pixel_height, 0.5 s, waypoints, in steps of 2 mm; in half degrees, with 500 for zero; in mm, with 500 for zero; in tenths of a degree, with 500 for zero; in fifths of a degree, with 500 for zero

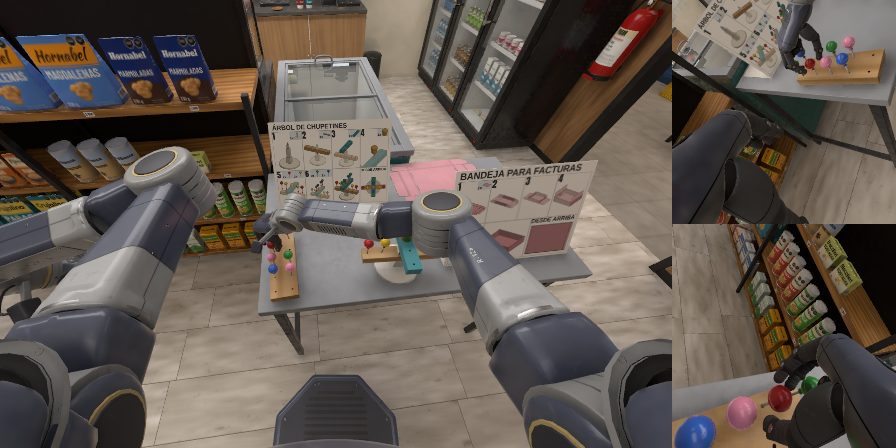R -195 623 406, 0 100 -1, -82 0 57, 34, tips 15 22 124, 23 71 125, 6 71 125, -10 40 66, -21 39 59. L -437 499 225, 0 100 -1, -55 0 -83, 96, tips 15 12 123, 21 -106 124, 4 -106 125, -13 -107 122, -28 -104 102. Base. Head 0 52. Camera 1522, 0 79 61, 100 0 0

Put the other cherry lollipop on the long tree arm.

R270243449500500500489t500506500i500494500m500495500r500500498l500500498 L134282511t500500500 B500500500
